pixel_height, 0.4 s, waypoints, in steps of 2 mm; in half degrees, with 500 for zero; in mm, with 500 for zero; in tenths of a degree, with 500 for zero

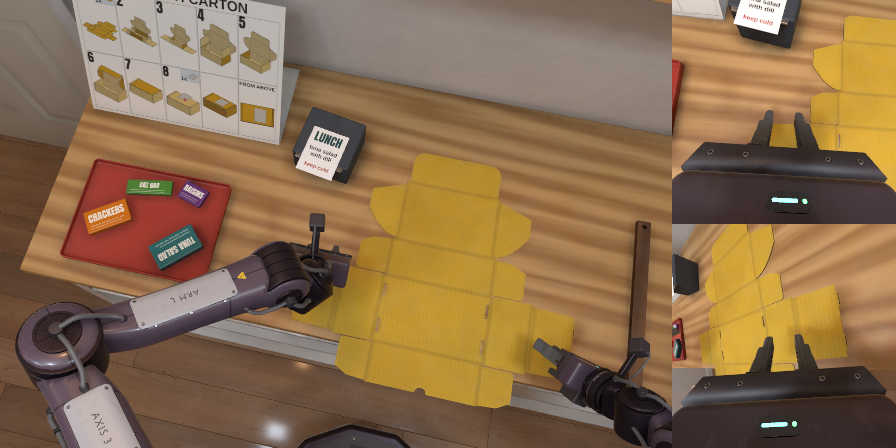R 378 1062 119, -31 78 55, 82 51 -26, 30. L -23 1048 301, 11 85 52, 98 0 -22, 30. Base. Camera 2023, 0 95 32, 100 0 0

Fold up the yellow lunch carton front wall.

R519394476521511545500 L323249487499500500500 B500500500
